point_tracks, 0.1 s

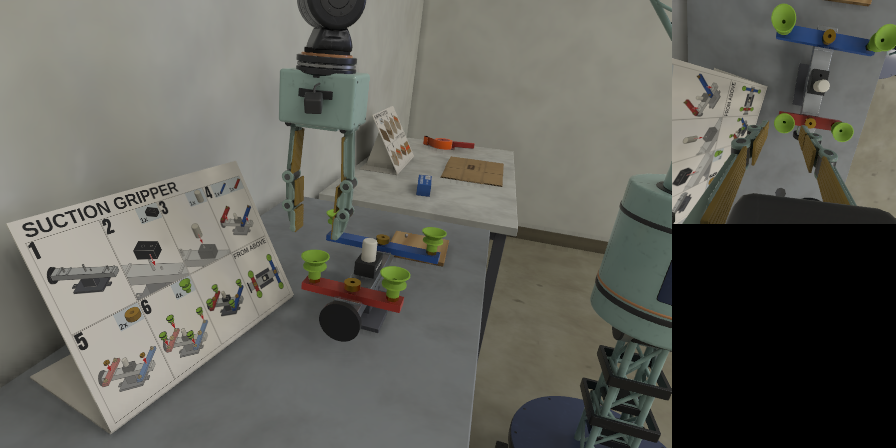R -32 -8 754, -7 92 38, 94 18 -27, 62. Base. Camera 500, 6 -92 -38
0: (320.5, 149.0, 0.708)
1: (294.2, 214.2, 0.765)
2: (339.2, 222.9, 0.743)
base: (0.000, 0.000, 0.000)

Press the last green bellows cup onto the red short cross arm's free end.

0: (320.4, 123.1, 0.692)
1: (286.7, 190.5, 0.753)
2: (348.4, 201.1, 0.723)
